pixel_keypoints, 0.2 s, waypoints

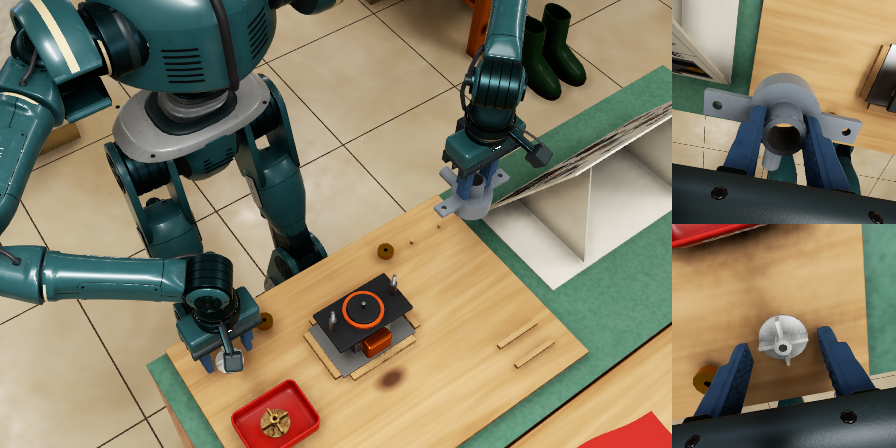R -166 197 1166, 0 58 81, -83 45 -33, 56. L 209 -60 1157, 0 58 81, -83 46 -33, 31. Base. Camera 1103, 0 -58 -81

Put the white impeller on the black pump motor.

R382641510415676510369717509 L649359500625449501647431499 B500500500
